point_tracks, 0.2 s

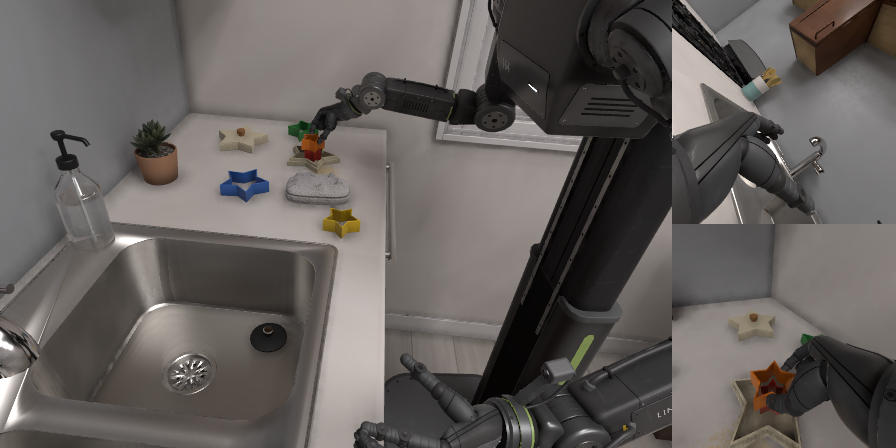R -53 -234 1175, -50 83 25, -50 -52 70, 18, tips 13 18 104, 13 60 105, 5 37 53, -8 36 47, -18 35 43. L 56 175 450, -84 -47 28, 50 -45 74, 81, tips 13 10 103, 18 -89 104, 3 -89 105, -11 -90 102, -24 -88 86. Base. Camera 1472, 5 -82 -58
0: (337.6, 95.7, 1.145)
1: (318.5, 138.6, 1.162)
2: (311.8, 133.3, 1.189)
3: (0.013, 0.018, 0.104)
4: (0.013, 0.060, 0.105)
5: (0.005, 0.037, 0.053)
6: (-0.008, 0.036, 0.047)
7: (-0.018, 0.035, 0.043)
10: (499.7, 466.7, 0.416)
11: (407.9, 360.3, 0.487)
12: (367.6, 433.1, 0.412)
13: (0.013, 0.010, 0.103)
14: (0.018, -0.089, 0.104)
15: (0.003, -0.089, 0.105)
16: (-0.011, -0.090, 0.102)
17: (-0.024, -0.088, 0.086)
base: (0.000, 0.000, 0.000)

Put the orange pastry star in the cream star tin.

0: (337.4, 101.3, 1.154)
1: (316.9, 142.6, 1.176)
2: (313.0, 139.3, 1.192)
3: (0.014, 0.033, 0.101)
4: (0.015, 0.045, 0.101)
5: (0.005, 0.038, 0.053)
6: (-0.008, 0.035, 0.048)
7: (-0.018, 0.035, 0.042)
10: (499.8, 466.7, 0.416)
11: (408.0, 360.3, 0.487)
12: (367.7, 433.1, 0.412)
